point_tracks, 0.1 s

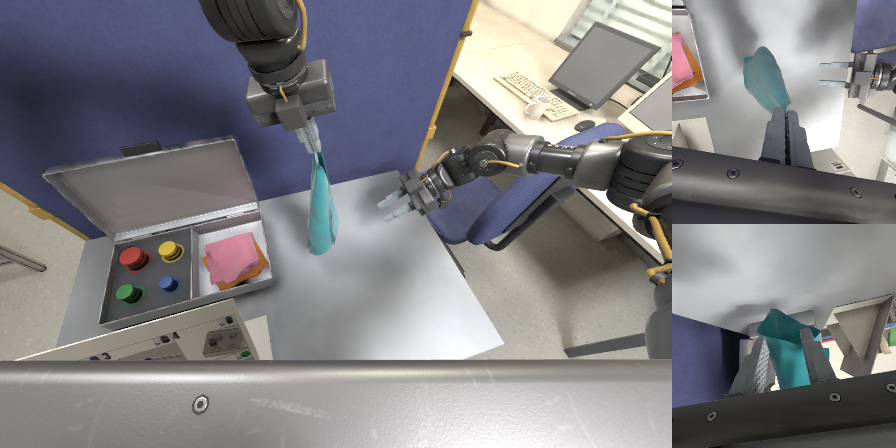R 132 -34 679, -79 49 36, 25 80 -54, 35. L -40 -135 430, 21 41 89, 98 -14 -16, 2. Base. Head 0 56. Camera 673, 0 -56 -83
0: (426.0, 185.8, 0.636)
1: (381.0, 202.4, 0.694)
2: (388.4, 218.4, 0.664)
10: (284.1, 77.8, 0.324)
11: (317.7, 141.8, 0.428)
12: (305.2, 144.3, 0.432)
base: (0.000, 0.000, 0.000)
head: (-0.002, 0.981)

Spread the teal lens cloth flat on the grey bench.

0: (425.7, 186.9, 0.632)
1: (380.1, 202.3, 0.690)
2: (386.9, 218.6, 0.661)
10: (283.9, 77.7, 0.324)
11: (316.6, 141.8, 0.429)
12: (305.3, 145.0, 0.431)
